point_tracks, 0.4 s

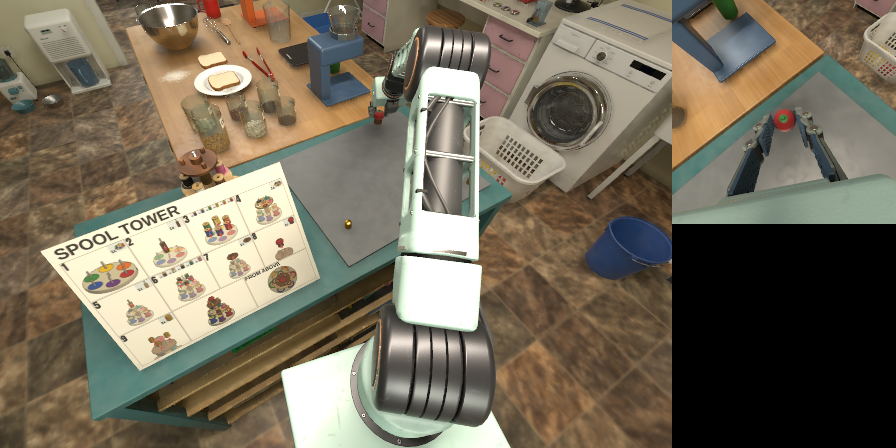R 142 -365 999, -6 -1 100, 100 -7 6, 37. Base. Head -18 54. Camera 696, 0 -58 -81
0: (387.3, 95.3, 0.880)
1: (370.1, 110.9, 0.998)
2: (387.6, 109.9, 1.001)
base: (0.000, 0.000, 0.000)
head: (-0.306, 0.949)

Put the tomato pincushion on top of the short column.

0: (368.6, 93.9, 0.833)
1: (350.8, 111.9, 0.947)
2: (365.1, 109.3, 0.955)
